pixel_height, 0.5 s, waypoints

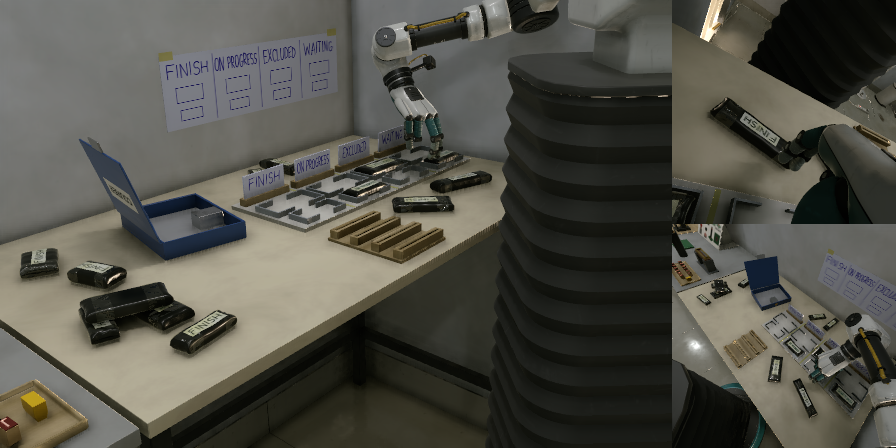R 178 402 1468, 0 100 1, 51 1 -86, 72, tips 15 3 124, 23 90 126, 6 90 125, -10 40 65, -21 39 59. Base. Camera 476, -1 37 93, 100 3 0

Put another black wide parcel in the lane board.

R422177062499559501499t500500500i500500500m500500500r500500500l500500500 B500500500
